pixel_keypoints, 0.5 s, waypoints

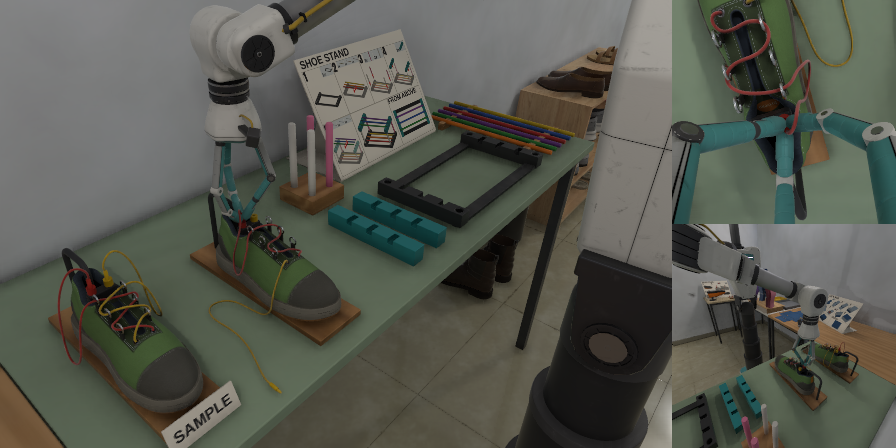R -159 -17 907, -1 84 54, -100 0 -1, 0, tips 0 -4 198, 7 4 199, -5 4 198. Camera 1419, 1 -84 -54

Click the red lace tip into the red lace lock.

R399392505414487505398487505t500513496i484489492m515491493
